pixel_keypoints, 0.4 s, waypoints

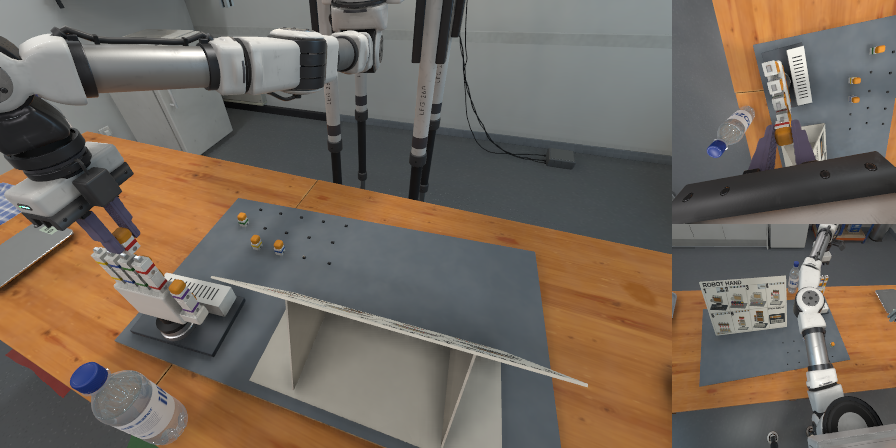R -306 19 437, 7 71 70, 28 -69 67, 21. Base. Camera 591, -8 -71 -70

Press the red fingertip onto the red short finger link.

R231419509283530523293515491 B500500500
